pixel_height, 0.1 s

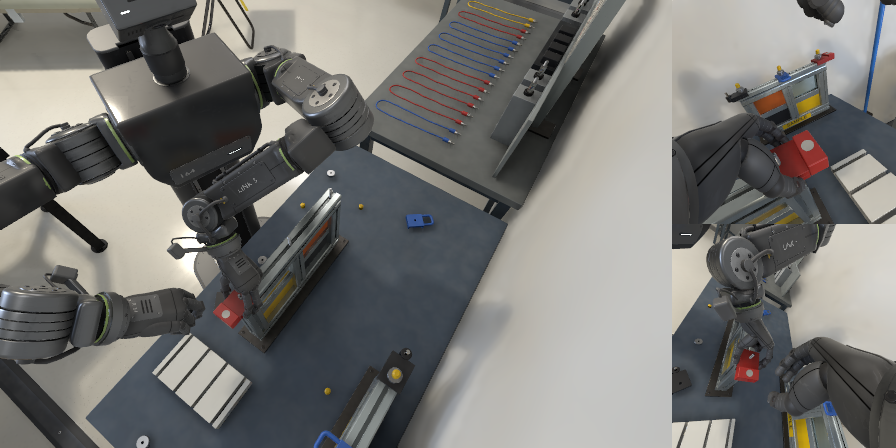R -237 572 161, 0 100 0, 90 0 43, 21, tips 13 23 104, 20 56 105, 5 56 105, -8 34 56, -18 33 50. L -182 703 228, -19 92 -33, -82 3 57, 45, tips 13 -11 105, 19 -68 105, 6 -68 106, -8 -36 47, -18 -35 43. Base. Camera 965, 2 86 51, 100 -2 0

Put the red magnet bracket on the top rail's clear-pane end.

R178317393t500500500m500499500r500500500l500500500 L237303256503500504485t501488499i499507499m500506499r500501500l500500500 B500500500
